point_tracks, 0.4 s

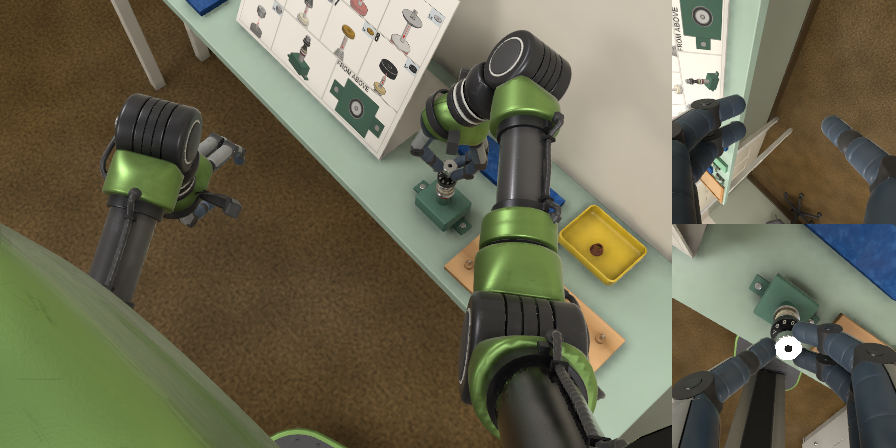R 163 -85 987, 6 44 90, 98 14 -13, 11, tips 0 -13 144, 12 15 146, -12 14 145. L -165 -63 960, 25 -12 96, -45 87 22, 60, tips 0 39 146, 12 -38 146, -12 -38 146. Base. Camera 1867, -6 -44 -89
0: (455.2, 116.6, 0.879)
1: (436.2, 163.2, 0.989)
2: (457.2, 165.8, 0.985)
3: (0.000, -0.013, 0.144)
4: (0.012, 0.015, 0.146)
5: (-0.012, 0.014, 0.145)
10: (178.4, 184.1, 0.844)
11: (207.1, 203.2, 0.969)
12: (230.0, 153.6, 0.951)
13: (0.000, 0.039, 0.146)
14: (0.012, -0.038, 0.146)
15: (-0.012, -0.038, 0.146)
base: (0.000, 0.000, 0.000)

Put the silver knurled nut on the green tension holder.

0: (454.4, 118.5, 0.884)
1: (439.2, 165.1, 0.993)
2: (452.9, 166.8, 0.990)
3: (0.000, -0.002, 0.140)
4: (0.012, 0.005, 0.142)
5: (-0.012, 0.006, 0.143)
10: (178.4, 184.2, 0.844)
11: (207.1, 203.3, 0.969)
12: (230.1, 153.5, 0.950)
13: (0.000, 0.040, 0.146)
14: (0.012, -0.039, 0.147)
15: (-0.012, -0.039, 0.147)
